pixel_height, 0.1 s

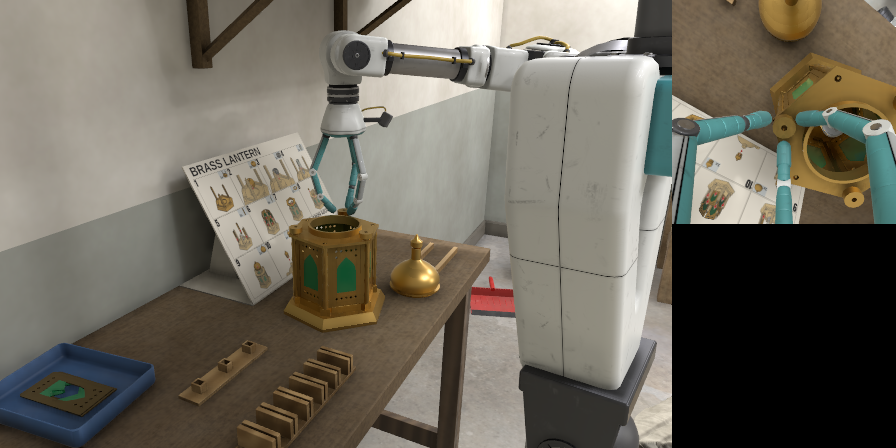R 13 329 1030, 0 100 0, -42 0 -91, 29, tips 0 -21 200, 18 11 199, -18 10 200. Base. Camera 511, 0 33 94, 100 1 0

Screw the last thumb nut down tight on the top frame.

R343206182500426500501t500501500i500500500m500500500
